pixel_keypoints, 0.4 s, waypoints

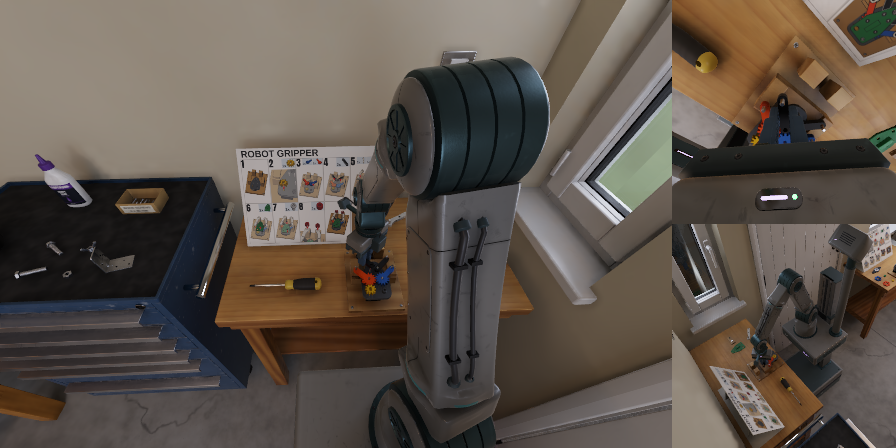R 78 93 732, 0 69 73, 68 -53 50, 12. Base. Camera 683, 0 -68 -73

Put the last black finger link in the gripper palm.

R531507504525554508529548500
